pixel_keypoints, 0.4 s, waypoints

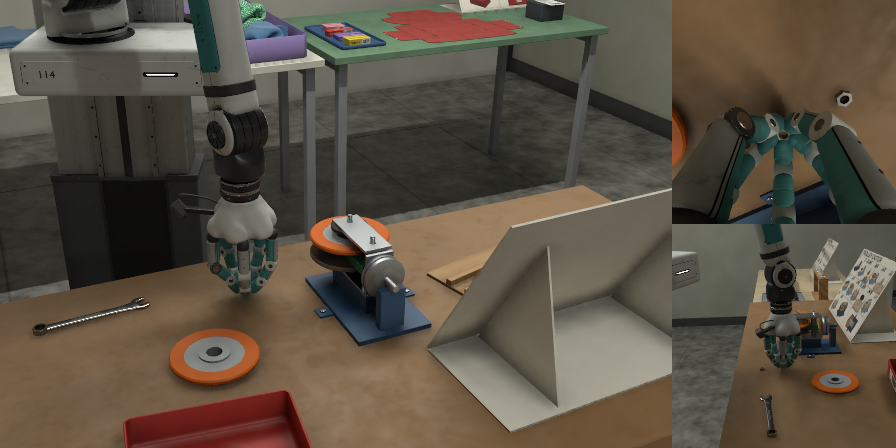R -141 91 1237, -1 90 44, 91 -18 38, 9, tips 0 -13 146, 11 -4 147, 7 10 147, -8 10 147, -13 -4 147. Camera 664, 1 -89 -45

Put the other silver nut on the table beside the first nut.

R405488502403592503415588501t500507496i490501495m496495497r504489494l513504492
